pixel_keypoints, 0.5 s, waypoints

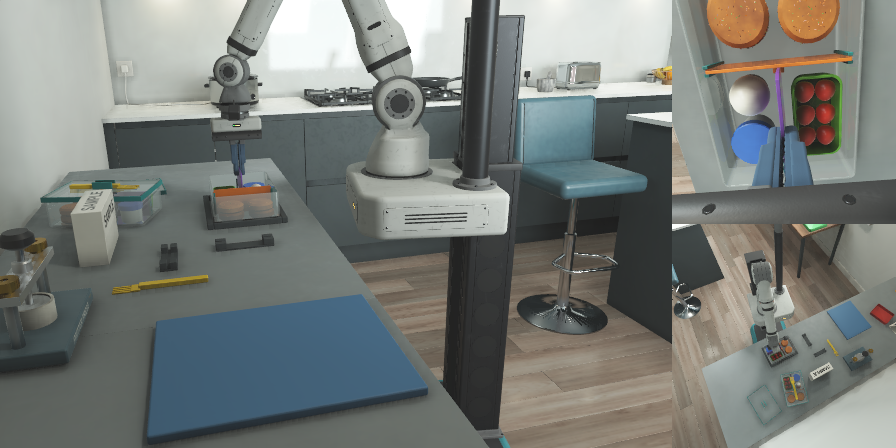R -227 -127 1324, 2 95 32, -97 9 -23, 2. Base. Camera 383, -2 -95 -32

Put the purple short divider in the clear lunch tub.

R399350503410425504397426502 B500500500
